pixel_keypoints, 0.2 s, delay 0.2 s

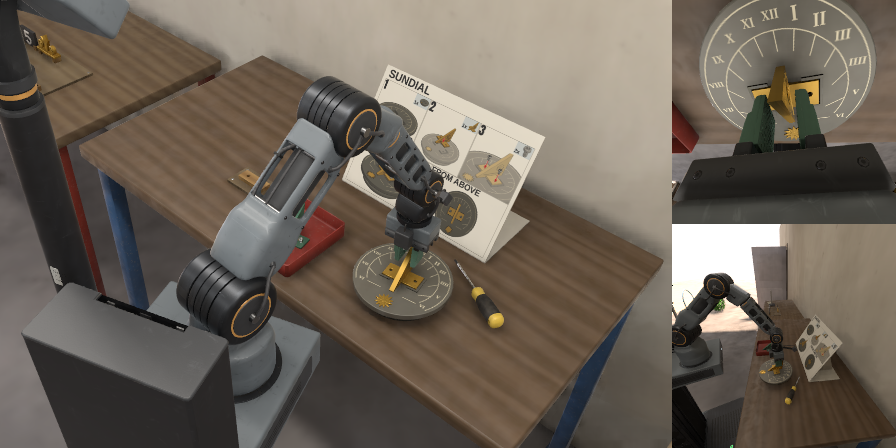R 150 62 1500, -3 74 68, 84 38 -38, 25. Base. Camera 1982, 3 -74 -67

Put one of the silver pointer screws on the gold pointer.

R572425462557488465576503463 B500500500
